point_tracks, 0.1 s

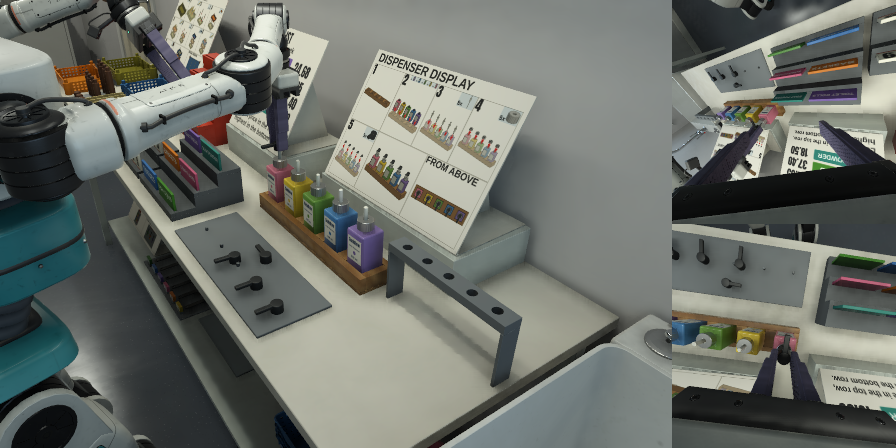R -127 -181 1196, 0 86 51, -54 -43 72, 23. L -355 -326 1245, 60 78 20, -32 0 95, 128. Base. Camera 1445, 0 -86 -51
0: (274.3, 87.9, 1.135)
1: (282.3, 144.6, 1.181)
2: (273.2, 138.4, 1.212)
10: (146.4, 37.5, 1.220)
11: (179.5, 89.0, 1.315)
12: (182.9, 73.2, 1.175)
base: (0.000, 0.000, 0.000)

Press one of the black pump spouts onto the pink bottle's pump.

0: (274.5, 89.8, 1.137)
1: (279.9, 144.6, 1.191)
2: (275.7, 141.7, 1.205)
10: (146.4, 37.5, 1.221)
11: (179.5, 89.0, 1.315)
12: (183.0, 73.2, 1.175)
